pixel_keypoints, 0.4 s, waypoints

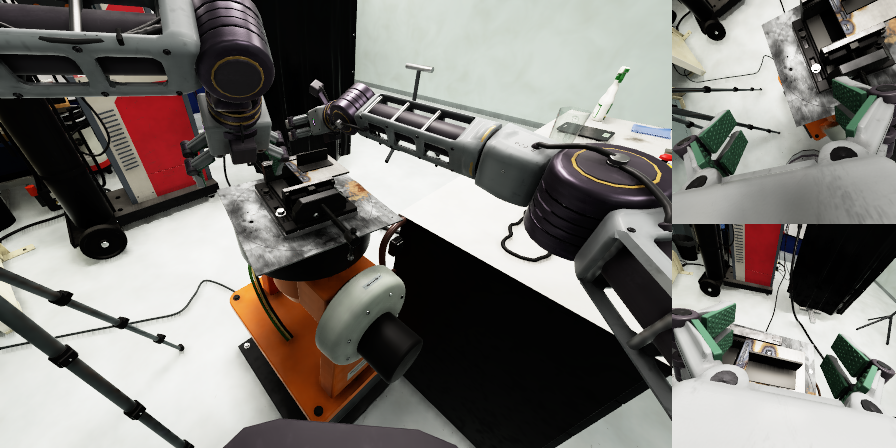R -67 -262 763, -45 -16 88, 87 -30 39, 112. L -168 -96 488, -28 34 90, 90 -22 36, 112. Camera 473, 0 -79 -62

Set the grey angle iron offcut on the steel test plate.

R498328430453349437500336442 L401347500440407500361425500
